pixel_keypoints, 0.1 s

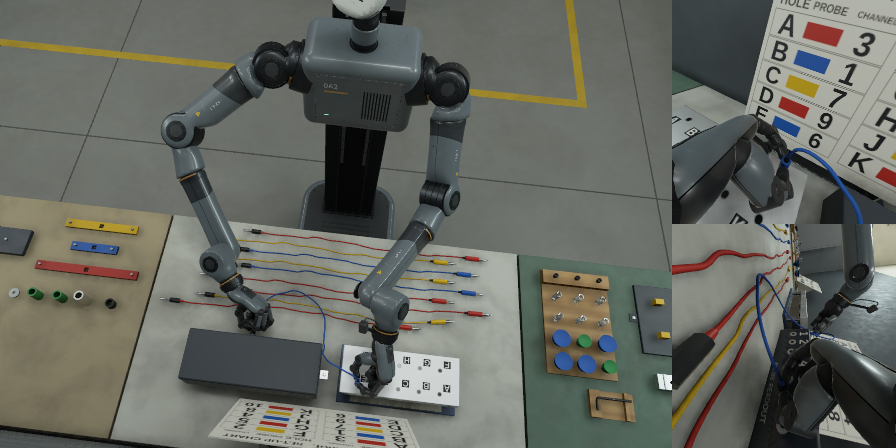R -220 290 1360, -8 96 27, 97 14 -21, 2, tips 16 33 107, 25 56 109, 6 45 63, -14 43 56. L 52 391 1242, -66 58 47, -56 -80 21, 1, tips 16 -34 108, 25 -57 109, 6 -45 63, -14 -43 57. Base. Camera 1394, 3 -44 -90

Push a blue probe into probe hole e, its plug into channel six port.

R419602498415662497420664498t505523487i498480486m500500501r500499501 L555704503519734502521741504t505478488i498520485m500500500r500500499 B500500500
